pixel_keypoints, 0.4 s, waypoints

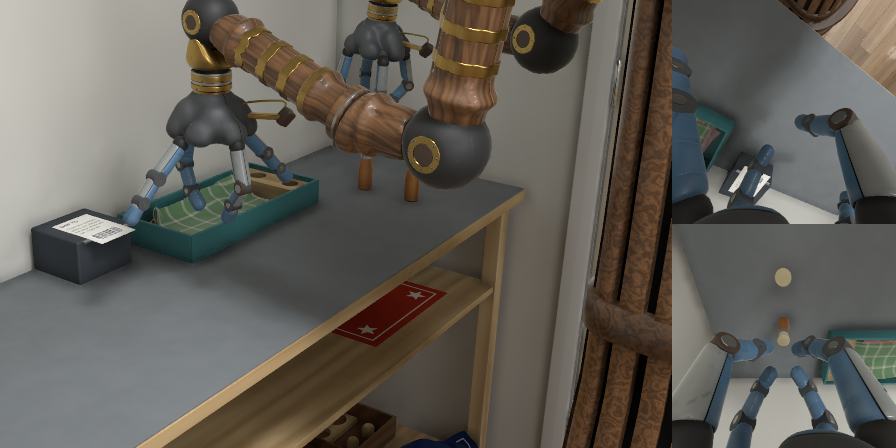R 67 -238 2031, -12 90 42, -97 -2 -22, 41, tips 0 -33 178, 28 0 177, 0 27 177, -28 0 178. L -186 -28 1526, -3 93 36, 70 28 -66, 50, tips 0 35 179, 146 0 157, 0 -35 179, -145 0 158. Base. Camera 700, 3 -93 -37

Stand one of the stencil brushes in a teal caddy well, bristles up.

R540262506538347504527346508t500511497i489500494m500489494r512500494 L376358500393482499362461501t500500500i499500500m499499500r501500500 B500500500
